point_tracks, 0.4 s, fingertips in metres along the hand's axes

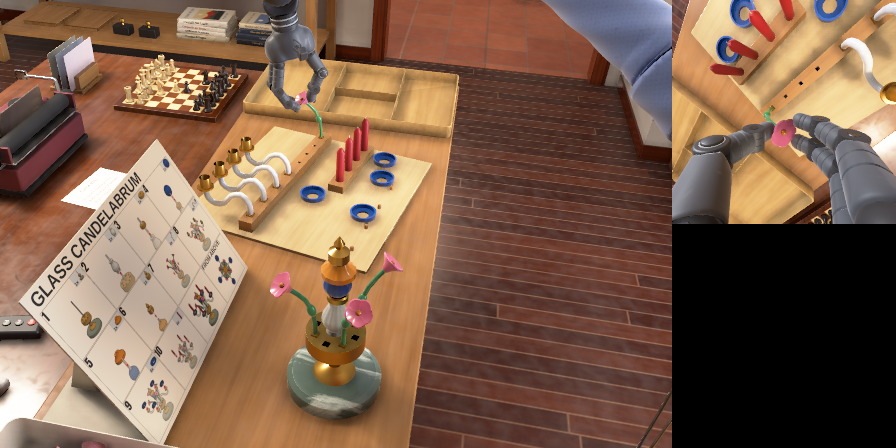R -80 -292 1590, 16 75 65, -91 36 -19, 21, tips 0 -23 176, 15 20 178, -15 21 178. Base. Camera 861, 3 -80 -59
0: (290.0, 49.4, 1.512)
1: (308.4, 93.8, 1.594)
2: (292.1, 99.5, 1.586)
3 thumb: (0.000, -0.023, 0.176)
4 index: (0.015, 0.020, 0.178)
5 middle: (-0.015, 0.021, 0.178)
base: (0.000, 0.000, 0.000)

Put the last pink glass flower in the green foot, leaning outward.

0: (289.8, 45.2, 1.507)
1: (305.3, 90.9, 1.587)
2: (295.0, 94.5, 1.582)
3 thumb: (0.000, -0.013, 0.173)
4 index: (0.015, 0.013, 0.176)
5 middle: (-0.015, 0.016, 0.176)
